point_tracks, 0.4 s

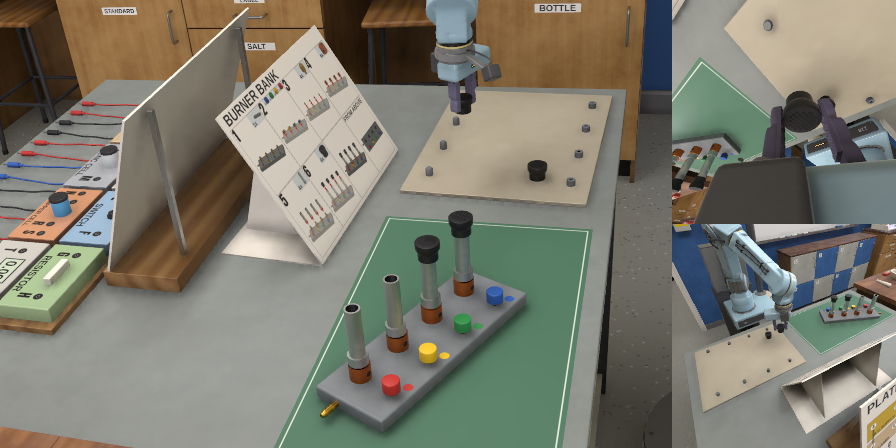R 217 -214 1646, 11 85 52, 67 -45 59, 34. Base. Camera 860, -11 -85 -52
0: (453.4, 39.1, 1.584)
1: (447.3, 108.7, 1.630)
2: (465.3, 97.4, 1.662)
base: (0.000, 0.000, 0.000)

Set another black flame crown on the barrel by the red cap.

0: (442.6, 30.4, 1.537)
1: (438.4, 101.3, 1.586)
2: (453.7, 91.9, 1.612)
